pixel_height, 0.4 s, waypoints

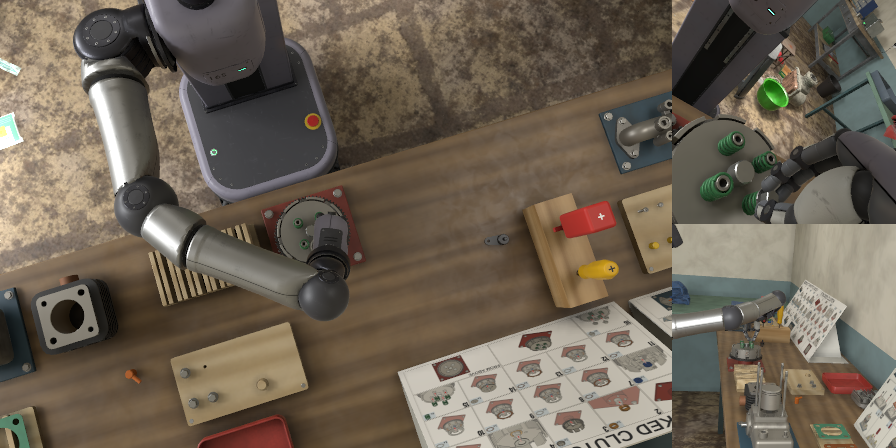R -17 1006 92, 0 100 -1, 12 1 99, 6, tips 13 30 104, 20 47 105, 5 50 106, -8 34 52. Base. Camera 1122, 0 99 11, 100 0 0

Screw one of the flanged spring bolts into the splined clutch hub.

R324237115500612499494t501515495i499495498m499491496r500500497 B500500500
